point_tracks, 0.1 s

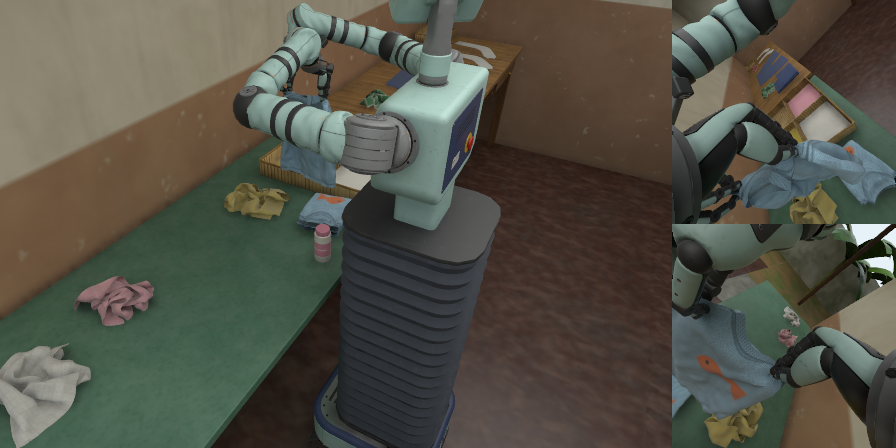R -143 -407 1460, -2 80 60, -52 50 -69, 0, tips 10 36 103, 17 34 102, 4 46 108. L -37 -372 1418, -2 80 60, -39 54 -74, 0, tips 13 -32 105, 18 -40 105, 5 -41 104. Base. Camera 1016, 2 -80 -60
0: (286.1, 47.4, 1.389)
1: (289.6, 86.8, 1.467)
2: (285.7, 88.9, 1.454)
3: (0.010, 0.036, 0.103)
4: (0.017, 0.034, 0.102)
5: (0.004, 0.046, 0.108)
10: (322.4, 54.6, 1.346)
11: (320.9, 97.2, 1.410)
12: (323.7, 94.8, 1.425)
13: (0.013, -0.032, 0.105)
14: (0.018, -0.040, 0.105)
15: (0.005, -0.041, 0.104)
base: (0.000, 0.000, 0.000)

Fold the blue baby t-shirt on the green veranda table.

0: (285.9, 47.3, 1.388)
1: (289.5, 86.8, 1.467)
2: (285.6, 88.9, 1.453)
3: (0.016, 0.061, 0.090)
4: (0.015, 0.022, 0.095)
5: (0.004, 0.030, 0.099)
10: (322.1, 54.6, 1.345)
11: (320.7, 97.3, 1.409)
12: (323.5, 94.9, 1.424)
13: (0.017, -0.062, 0.089)
14: (0.014, -0.020, 0.094)
15: (0.004, -0.036, 0.100)
